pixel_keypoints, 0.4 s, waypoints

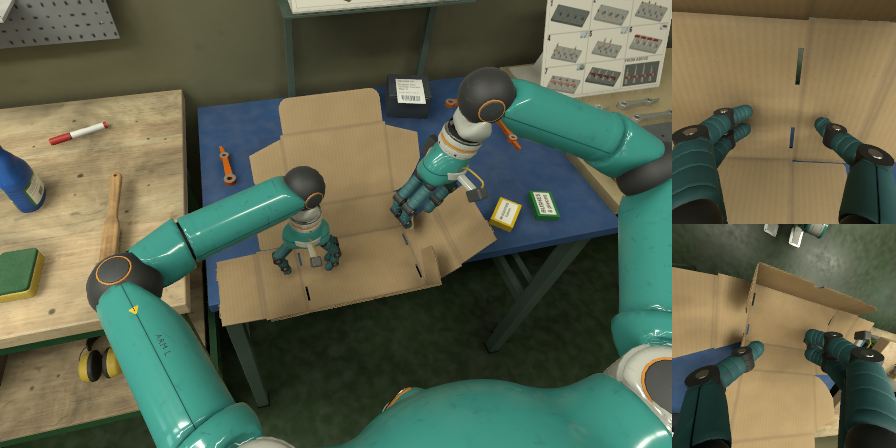R 141 -22 730, -24 62 75, -80 31 -51, 45, tips 0 -31 145, 12 31 146, -12 31 146. L -59 85 879, -2 62 79, -97 18 -17, 70, tips 0 43 145, 12 -42 146, -12 -46 146. Base. Camera 1608, 3 -63 -78

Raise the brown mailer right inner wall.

R595391542579455538568483536t500507499i500494500m500494500 L469513511448572507492559510t500501501i500498501m500501501 B500500500
